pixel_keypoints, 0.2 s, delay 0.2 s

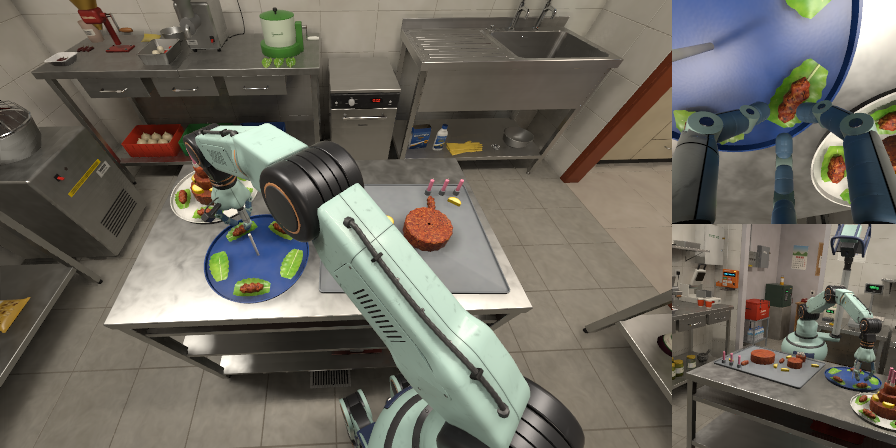R -269 -9 750, 0 62 78, -66 -59 47, 30, tips 0 -24 147, 19 11 147, -19 11 146. Base. Head -20 52. Camera 1497, 0 -62 -78

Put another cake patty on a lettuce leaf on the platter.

R430449471445503472433486477t500501500i501501500m500500500 B500500500
